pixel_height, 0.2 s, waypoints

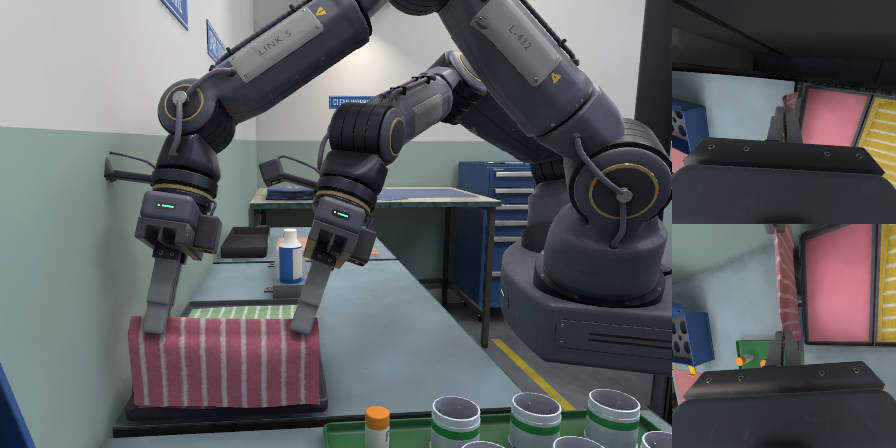R -34 183 494, -31 87 -39, -11 38 92, 2. L -180 179 480, -12 91 -39, -11 37 92, 2. Base. Camera 291, 0 16 99, 100 0 0

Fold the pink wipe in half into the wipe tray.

R302321107500500500501 L156321111500500500498 B500500500
